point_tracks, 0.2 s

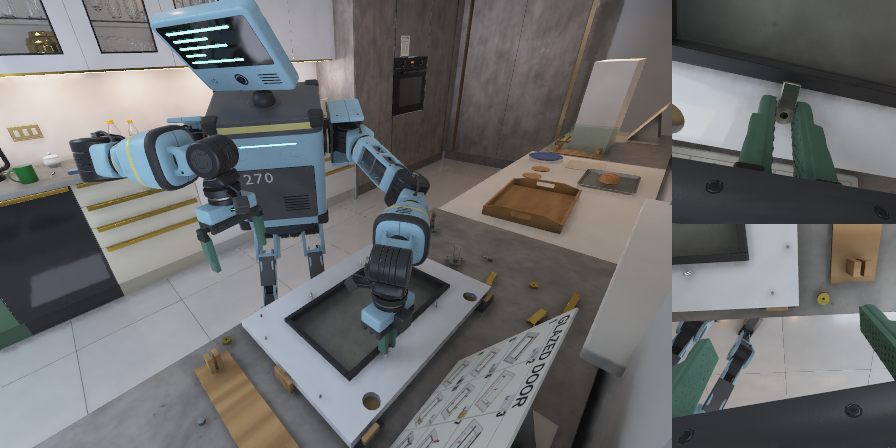R -207 60 648, 9 89 44, -60 40 -69, 110. L 110 258 645, 5 88 47, 73 -35 58, 14. Base. Camera 610, -5 -88 -47
0: (224.8, 199.4, 0.596)
1: (262.1, 237.7, 0.693)
2: (212.4, 266.1, 0.604)
10: (388.0, 300.7, 0.588)
11: (391.1, 338.7, 0.655)
12: (381.0, 347.9, 0.635)
base: (0.000, 0.000, 0.000)

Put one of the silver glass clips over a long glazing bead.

0: (224.7, 199.5, 0.595)
1: (262.1, 237.8, 0.693)
2: (212.4, 266.1, 0.604)
10: (387.9, 302.2, 0.590)
11: (390.3, 340.6, 0.655)
12: (381.7, 348.5, 0.638)
